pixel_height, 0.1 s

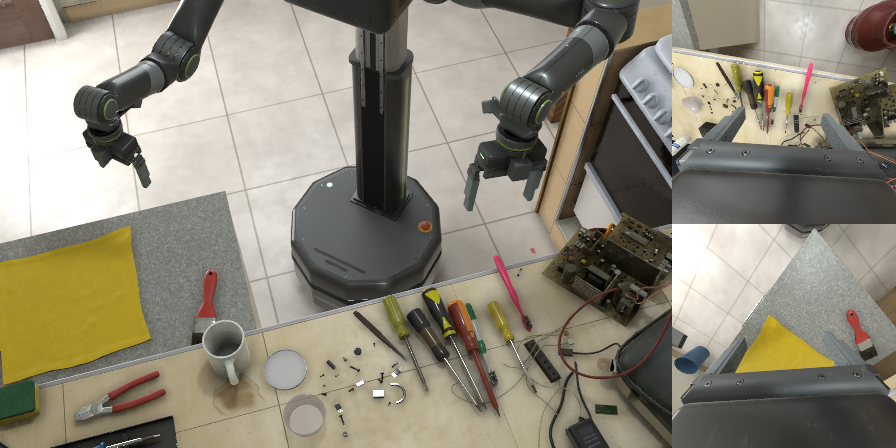R -526 1288 1057, 0 100 0, 86 0 -50, 110. L 244 1127 836, -10 97 -20, 95 16 28, 110. Camera 1387, -4 82 57, 100 5 0

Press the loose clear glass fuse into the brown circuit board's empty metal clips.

R123170099500500500500 L501201253500496500500
